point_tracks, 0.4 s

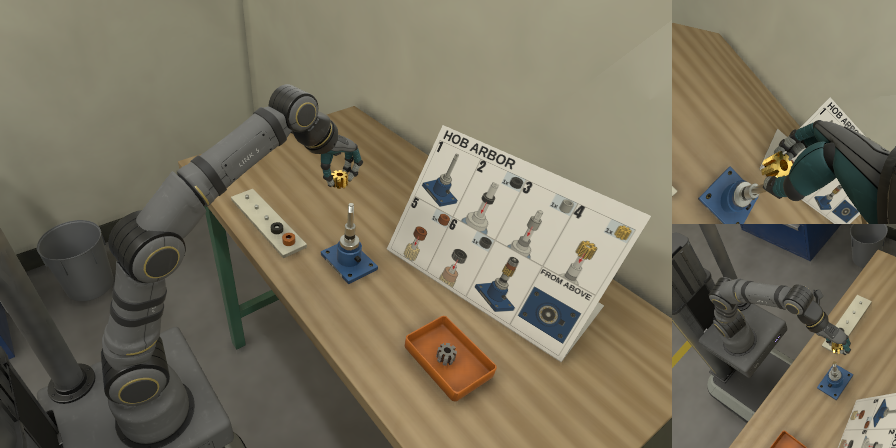R 7 -92 979, -1 76 65, 80 -38 46, 27, tips 12 19 104, 21 58 105, 5 59 105. Base. Camera 781, 1 -76 -65
0: (339.4, 122.4, 0.901)
1: (328.8, 180.5, 0.968)
2: (347.8, 172.5, 0.990)
3: (0.012, 0.019, 0.104)
4: (0.021, 0.058, 0.105)
5: (0.005, 0.059, 0.105)
base: (0.000, 0.000, 0.000)

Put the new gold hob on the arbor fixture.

0: (353.2, 137.8, 0.899)
1: (344.5, 193.6, 0.969)
2: (357.6, 188.2, 0.984)
3: (0.014, 0.031, 0.102)
4: (0.019, 0.053, 0.104)
5: (0.005, 0.053, 0.104)
